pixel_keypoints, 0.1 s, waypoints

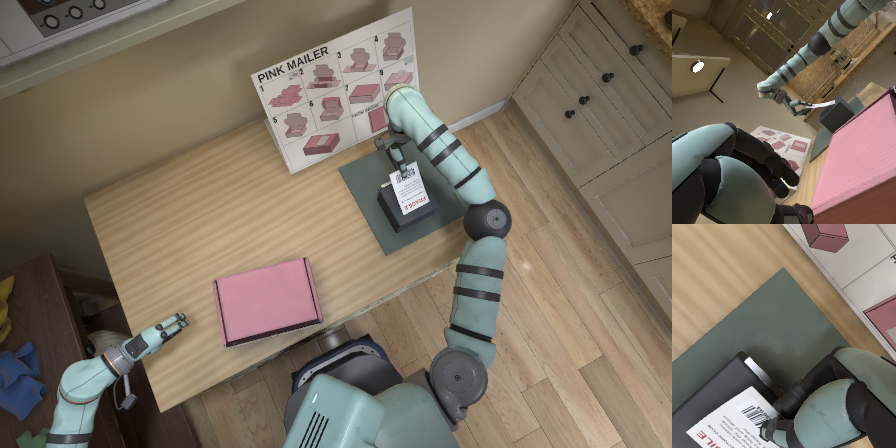R 161 -124 998, 35 83 44, -30 -35 89, 0, tips 12 32 104, 16 40 105, 4 41 104. L -342 225 900, 43 -15 89, -61 68 41, 17, tips 13 -25 105, 18 -54 105, 4 -54 105. Base. Camera 1940, 0 -27 -96

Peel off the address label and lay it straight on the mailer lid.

R551353495568424494564421494t503519492i501489495m500497498 L297686500340660501349643498t500500500i501500501m500500500 B500500500
